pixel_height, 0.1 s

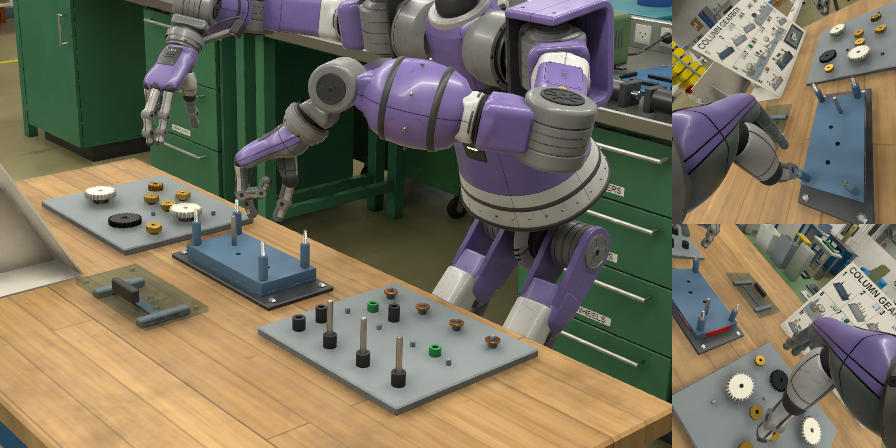R -264 499 1814, 0 100 0, -43 0 -90, 96, tips 15 -12 123, 24 105 124, 6 106 125, -10 40 66. L -96 531 1503, -2 100 1, 97 3 -22, 12, tips 15 -28 125, 16 -66 126, 6 -43 74, -10 -40 66. Base. Camera 662, 0 34 94, 100 -1 0

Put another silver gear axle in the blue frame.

R174129162500500500500t500500500i499500500r500500500 L280222130500490500499t500500500i500500500m500500500r500499499 B500500500
